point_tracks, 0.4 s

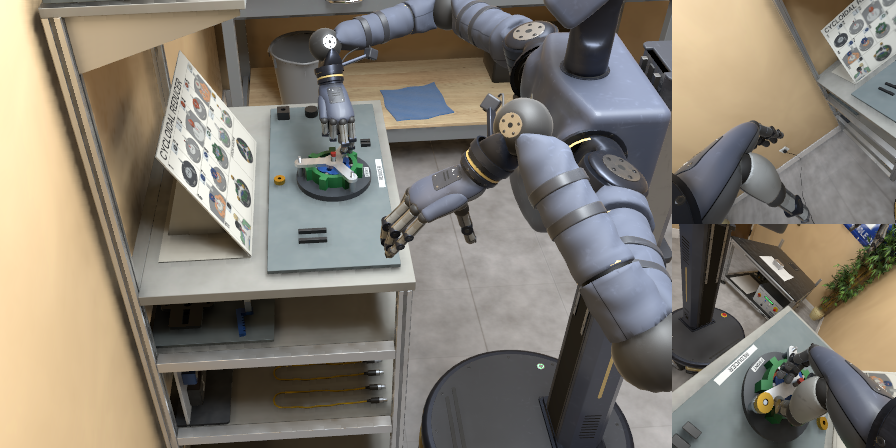R 19 -186 1712, 3 76 64, 22 62 -75, 25, tips 12 30 123, 23 70 126, 6 70 125, -10 41 66, -21 39 60. L 136 20 1083, 2 76 65, 100 -3 1, 96, tips 15 12 123, 21 -106 124, 4 -106 125, -13 -107 122, -28 -104 102. Base. Camera 1053, -2 -76 -65
0: (342.1, 95.9, 1.635)
1: (340.9, 136.5, 1.729)
2: (345.4, 147.1, 1.695)
3: (0.012, 0.030, 0.123)
4: (0.023, 0.070, 0.126)
5: (0.006, 0.070, 0.125)
6: (-0.010, 0.041, 0.066)
7: (-0.021, 0.039, 0.060)
10: (434.1, 169.8, 1.005)
11: (468.9, 235.6, 1.083)
12: (388.7, 238.3, 1.082)
13: (0.015, 0.012, 0.123)
14: (0.021, -0.106, 0.124)
15: (0.004, -0.106, 0.125)
16: (-0.013, -0.107, 0.122)
17: (-0.028, -0.104, 0.102)
base: (0.000, 0.000, 0.000)

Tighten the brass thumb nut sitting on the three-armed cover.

0: (343.5, 90.5, 1.654)
1: (341.9, 130.4, 1.751)
2: (347.0, 142.0, 1.713)
3: (0.014, 0.024, 0.124)
6: (-0.010, 0.041, 0.065)
7: (-0.021, 0.039, 0.059)
10: (434.0, 169.8, 1.005)
11: (468.8, 235.5, 1.083)
12: (388.7, 238.3, 1.082)
